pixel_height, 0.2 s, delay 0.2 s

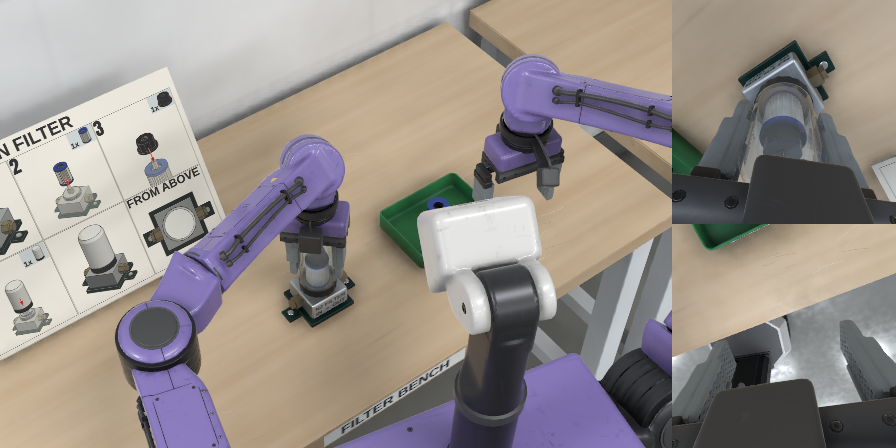R 235 1097 1006, 0 100 0, 92 0 40, 94. L -49 1212 983, 0 100 0, -99 0 15, 56. Base. Camera 1300, -1 75 66, 100 2 0

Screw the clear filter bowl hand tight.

R513198203 L316262089500535500490 B500500500
